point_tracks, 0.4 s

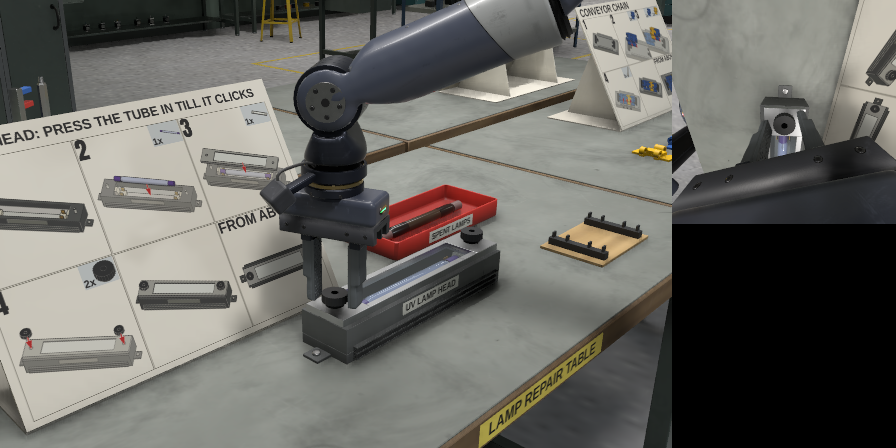R -1 76 869, 0 93 37, -91 -15 39, 39. Base. Camera 1316, 0 -93 -37
0: (333.1, 189.5, 0.824)
1: (357.9, 295.5, 0.857)
2: (310.1, 285.7, 0.880)
base: (0.000, 0.000, 0.000)

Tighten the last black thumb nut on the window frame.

0: (333.1, 189.2, 0.824)
1: (357.2, 284.9, 0.881)
2: (309.5, 295.4, 0.858)
